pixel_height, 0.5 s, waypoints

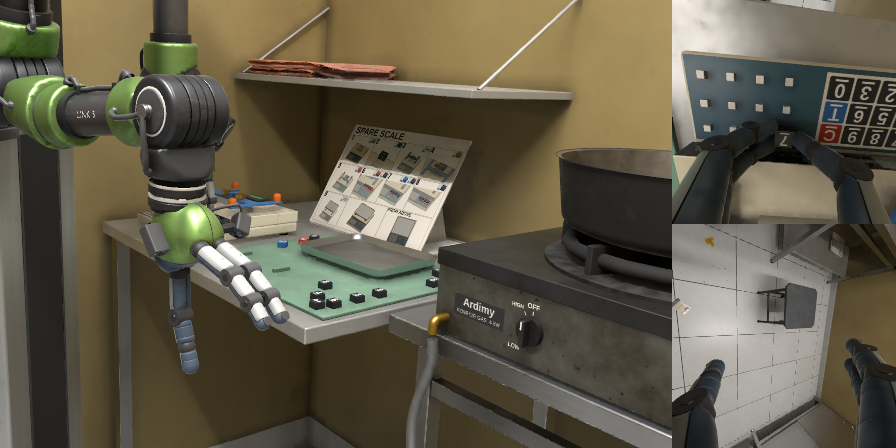R -99 275 690, 45 81 -38, 62 -59 -53, 126, tips 0 -75 146, 12 74 147, -12 74 147. L -318 367 1712, 0 100 0, -64 0 77, 15, tips 0 17 145, 12 -15 146, -12 -16 146. Base. Camera 423, 1 21 98, 100 -5 0

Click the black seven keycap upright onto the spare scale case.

R225336148t500500500i500500500m500500500 L197213056500500500505t500503500i500498500m500498500 B500500500
